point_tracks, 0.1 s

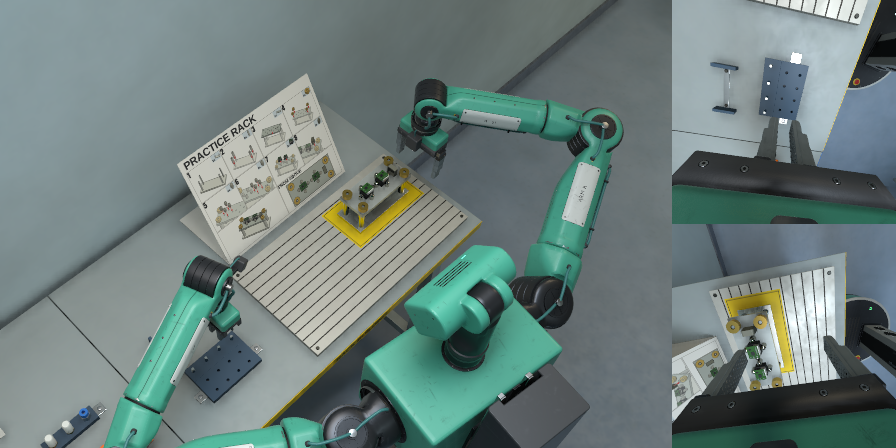R 198 -155 1853, -5 57 82, 72 59 -37, 100. L -245 220 1583, -4 57 82, 72 58 -37, 16. Base. Camera 1616, 4 -57 -82
0: (423.7, 125.6, 1.755)
1: (398.2, 145.5, 1.875)
2: (435.7, 173.0, 1.831)
10: (211.4, 300.7, 1.484)
11: (222.5, 334.5, 1.576)
12: (211.1, 323.5, 1.589)
base: (0.000, 0.000, 0.000)

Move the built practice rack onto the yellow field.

done
